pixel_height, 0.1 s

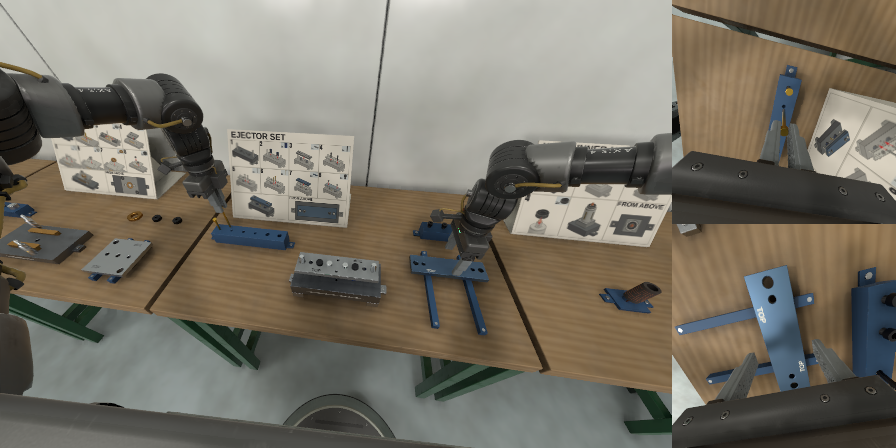R 323 506 361, 0 100 0, 14 0 99, 76. L -335 430 489, 0 100 0, 14 0 99, 11. Base. Camera 578, 0 72 70, 100 0 0

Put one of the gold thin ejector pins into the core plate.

R453257072 L218195190500500500498
